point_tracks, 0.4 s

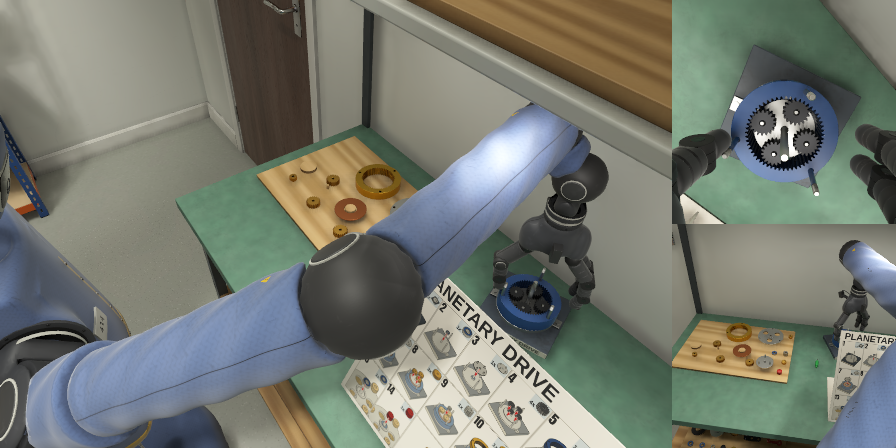R 370 116 937, 2 70 71, 96 18 -21, 112, tips 0 -61 179, 15 74 178, -15 74 178. Base. Camera 844, -2 -71 -71
0: (551.4, 241.5, 0.852)
1: (496.8, 278.1, 0.950)
2: (570.8, 292.3, 0.923)
3: (0.000, -0.061, 0.179)
4: (0.015, 0.074, 0.178)
5: (-0.015, 0.074, 0.178)
base: (0.000, 0.000, 0.000)

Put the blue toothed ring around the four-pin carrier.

0: (558.6, 225.1, 0.823)
1: (502.4, 265.0, 0.921)
2: (577.3, 278.8, 0.894)
3: (0.000, -0.063, 0.179)
